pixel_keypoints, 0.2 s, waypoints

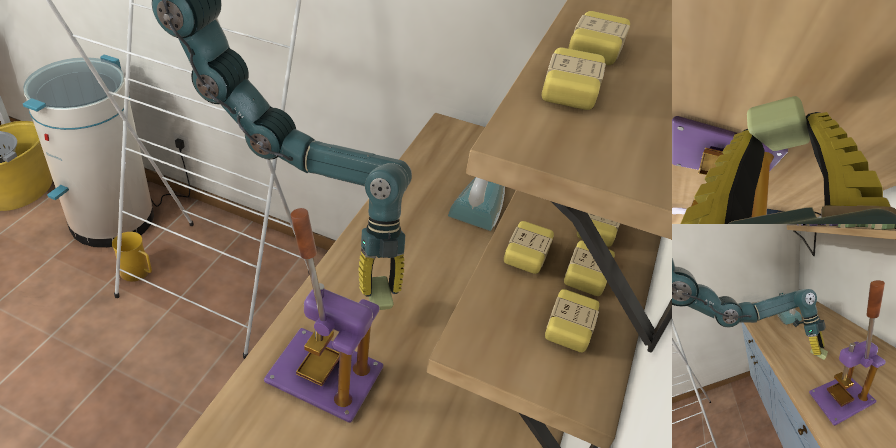R 93 138 1381, -3 93 36, 97 -7 24, 43. Camera 1110, 2 -74 -67

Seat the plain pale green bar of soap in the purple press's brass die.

R537530491514608486539614477
